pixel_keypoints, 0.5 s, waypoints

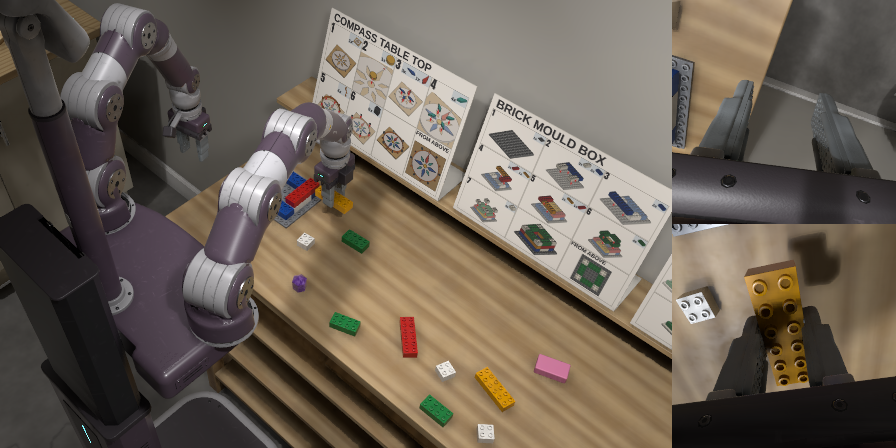R -5 -67 1868, -2 67 75, 66 -55 51, 31. L -355 -184 1915, -2 67 74, -85 -41 34, 48. Base. Camera 1448, 2 -66 -75

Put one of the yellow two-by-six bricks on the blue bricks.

R499406499492466501504453498 L353335499349382499370398499 B500533500
